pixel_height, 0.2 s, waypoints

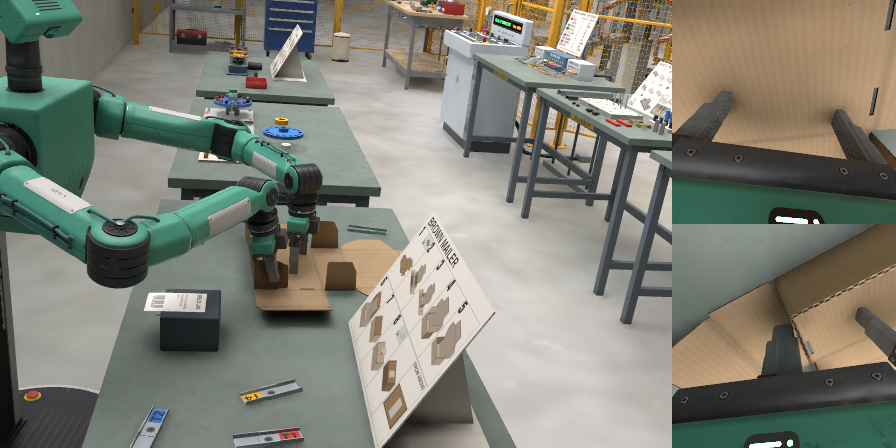R -79 713 1482, 21 96 16, 6 -18 98, 0. L -30 745 1652, 1 100 0, 15 0 99, 110. Base. Camera 760, 3 36 93, 100 -8 0

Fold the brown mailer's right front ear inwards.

R274270045496475495501 L296262003500501501501 B500500500
